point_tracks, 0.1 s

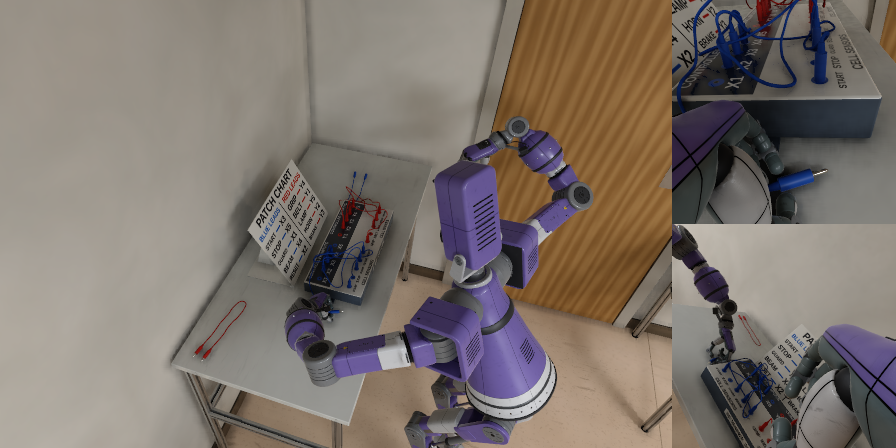R 438 -160 1649, -25 74 63, -93 -1 -36, 10, tips 17 29 107, 18 65 107, 6 43 75, -10 41 66. L -13 321 1763, 48 62 63, 4 70 -71, 10, tips 17 -29 106, 18 -65 108, 7 -43 74, -10 -40 66. Base. Camera 1466, -1 -71 -70
0: (481.0, 145.6, 1.574)
1: (469.0, 175.7, 1.655)
2: (461.5, 175.3, 1.644)
3: (0.017, 0.029, 0.107)
4: (0.018, 0.065, 0.107)
5: (0.006, 0.043, 0.075)
6: (-0.010, 0.041, 0.066)
10: (314.6, 294.9, 1.688)
11: (331.4, 316.0, 1.753)
12: (331.2, 309.0, 1.774)
13: (0.017, -0.029, 0.106)
14: (0.018, -0.065, 0.108)
15: (0.007, -0.043, 0.074)
16: (-0.010, -0.040, 0.066)
base: (0.000, 0.000, 0.000)

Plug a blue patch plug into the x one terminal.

0: (481.0, 145.6, 1.574)
1: (469.0, 175.7, 1.655)
2: (461.5, 175.2, 1.644)
5: (0.005, 0.043, 0.074)
6: (-0.010, 0.041, 0.065)
10: (315.7, 295.8, 1.685)
11: (332.6, 315.4, 1.754)
12: (331.7, 309.2, 1.773)
13: (0.017, -0.032, 0.106)
14: (0.018, -0.062, 0.108)
